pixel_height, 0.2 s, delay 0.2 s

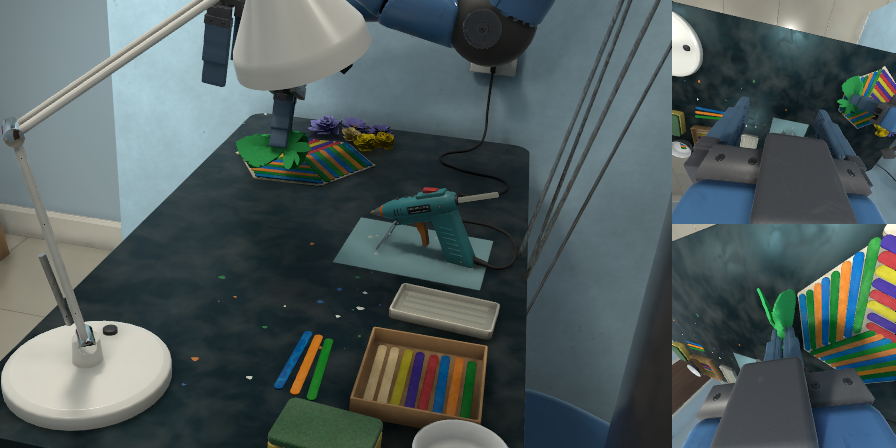R -63 460 1232, -8 91 -40, 13 41 90, 6. L -118 278 1009, -11 99 4, 22 -2 98, 94. Camera 534, 3 44 90, 100 -6 0

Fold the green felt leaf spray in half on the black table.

R283159062468506504494 L228062256
